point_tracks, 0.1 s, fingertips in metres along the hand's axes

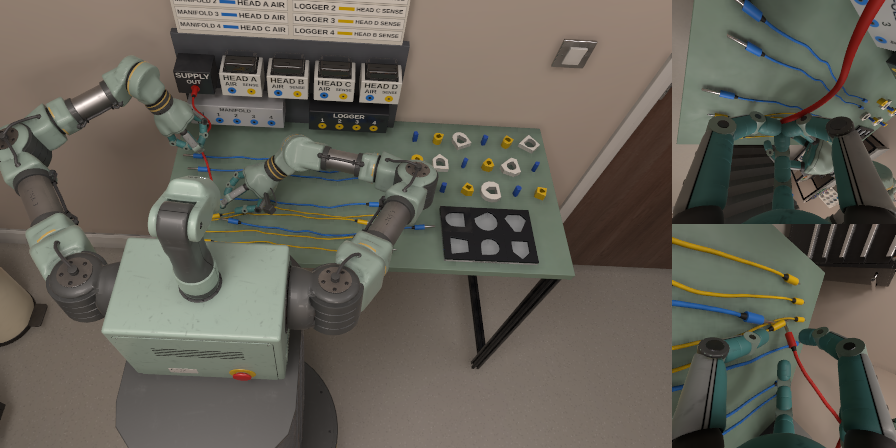R -266 -55 1333, -76 47 45, -64 -63 -43, 41, tips 0 -28 146, 24 14 146, -25 15 146. L -336 -193 1315, 38 51 78, 49 -82 30, 0, tips 0 5 133, 8 -7 133, -4 -4 133. Base. Camera 2035, 5 -53 -85
0: (262.9, 176.8, 1.280)
1: (238.4, 208.9, 1.346)
2: (220.8, 193.3, 1.320)
3 thumb: (0.000, -0.028, 0.146)
4 index: (0.024, 0.014, 0.146)
5 middle: (-0.025, 0.015, 0.146)
10: (170.1, 113.3, 1.222)
11: (202.2, 142.3, 1.318)
12: (197.7, 148.5, 1.312)
13 thumb: (0.000, 0.005, 0.133)
14 index: (0.008, -0.007, 0.133)
15 middle: (-0.004, -0.004, 0.133)
base: (0.000, 0.000, 0.000)

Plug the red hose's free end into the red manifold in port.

0: (257.1, 173.6, 1.305)
1: (232.5, 208.7, 1.360)
2: (215.3, 191.7, 1.339)
3 thumb: (0.000, -0.029, 0.146)
4 index: (0.025, 0.015, 0.146)
5 middle: (-0.025, 0.014, 0.146)
10: (170.1, 113.2, 1.222)
11: (203.4, 140.7, 1.319)
12: (196.6, 150.0, 1.310)
13 thumb: (0.000, -0.010, 0.120)
14 index: (-0.011, 0.006, 0.114)
15 middle: (0.014, 0.009, 0.114)
